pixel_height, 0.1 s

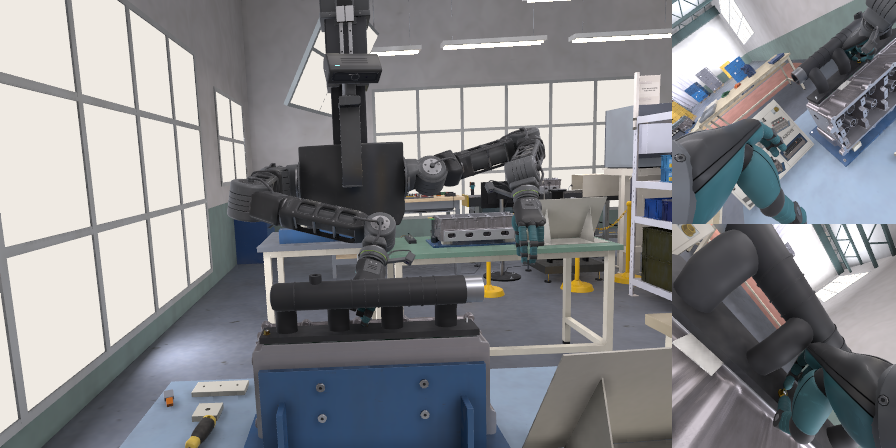R 37 328 924, -33 93 -13, -5 -16 -99, 4, tips 17 34 105, 18 62 109, 7 45 63, -10 43 56. L 442 235 1110, -1 100 0, 18 0 98, 80, tips 15 1 124, 23 -95 125, 6 -95 126, -10 -40 66. Base. Camera 583, -1 12 99, 100 5 0

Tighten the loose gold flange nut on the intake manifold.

R361324258494493498500t500500500i500500500m500500500r500499501 L523254348500500500499t500500500i500500500m500500500r500500500 B500500500
